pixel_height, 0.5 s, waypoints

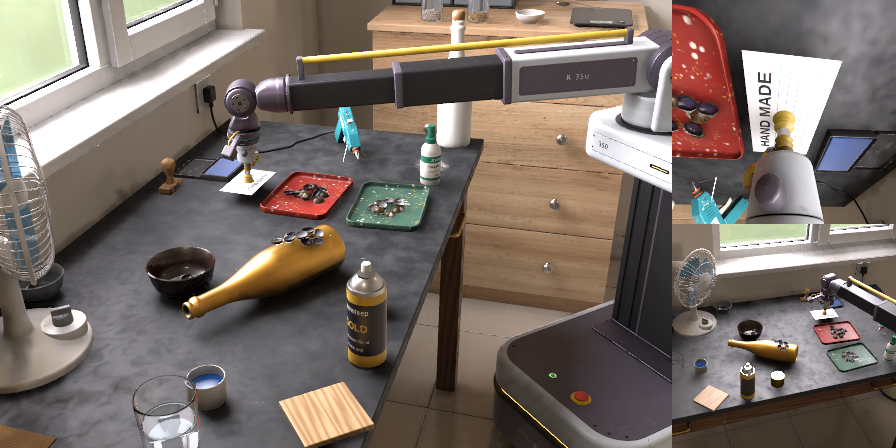R -212 690 1561, 0 100 0, -100 0 2, 0. Camera 716, -1 46 89, 100 3 0

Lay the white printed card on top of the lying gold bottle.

R259161106495513505500
